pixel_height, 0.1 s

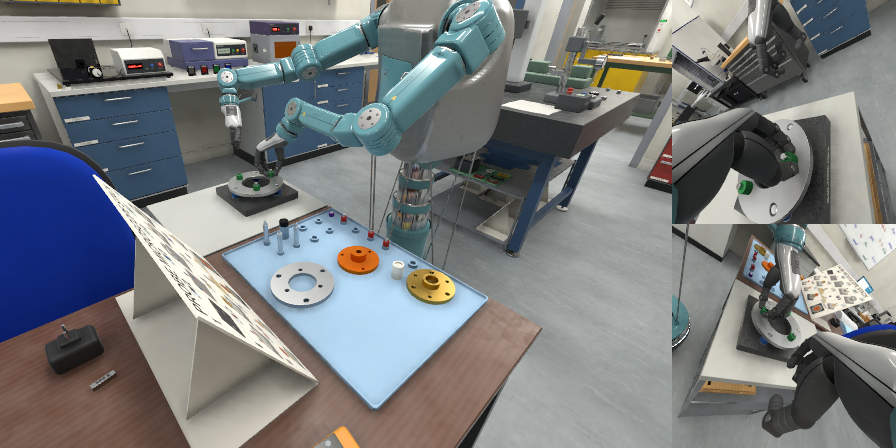R -328 412 1141, 0 100 1, 20 1 -98, 30, tips 16 16 107, 16 78 107, 6 44 74. L -194 443 1008, 0 100 0, 99 0 -13, 11, tips 15 -34 124, 24 -60 125, 6 -61 125. Base. Camera 514, 2 53 85, 100 -3 0

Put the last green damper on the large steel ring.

R238146102500500500501t499499500i499500500m500500499 L271172067500500500489t501483494i498509497m500508497 B500500500
